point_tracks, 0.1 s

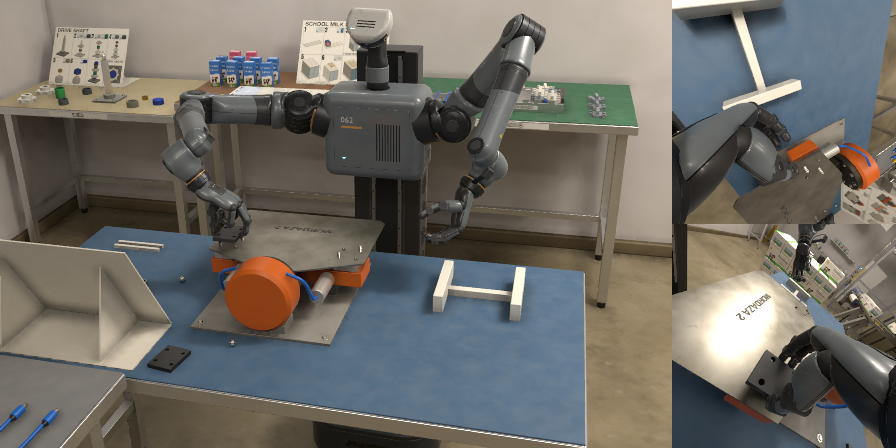R -266 15 2014, 5 91 42, 97 6 -25, 54, tips 17 9 123, 27 80 125, 6 79 124, -13 42 57. L 221 3 1951, -96 25 -14, -22 -96 -20, 34, tips 17 -22 124, 26 -72 125, 6 -72 124, -15 -72 121. Base. Camera 990, -3 -91 -41
0: (224.2, 185.0, 1.964)
1: (215.6, 228.1, 2.024)
2: (243.1, 230.1, 2.005)
3: (0.017, 0.009, 0.123)
4: (0.027, 0.080, 0.125)
5: (0.006, 0.079, 0.124)
6: (-0.013, 0.042, 0.057)
10: (471.8, 212.1, 1.967)
11: (423.6, 213.7, 1.945)
12: (427.9, 234.7, 1.956)
13: (0.017, -0.022, 0.124)
14: (0.026, -0.072, 0.125)
15: (0.006, -0.072, 0.124)
16: (-0.015, -0.072, 0.121)
base: (0.000, 0.000, 0.000)

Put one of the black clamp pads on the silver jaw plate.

0: (225.1, 186.8, 1.966)
1: (218.8, 230.0, 2.024)
2: (240.8, 231.7, 2.010)
3: (0.019, 0.035, 0.120)
4: (0.026, 0.070, 0.124)
5: (0.006, 0.067, 0.121)
6: (-0.013, 0.041, 0.057)
10: (471.8, 212.0, 1.967)
11: (423.6, 213.5, 1.946)
12: (428.0, 234.7, 1.956)
13: (0.017, -0.023, 0.123)
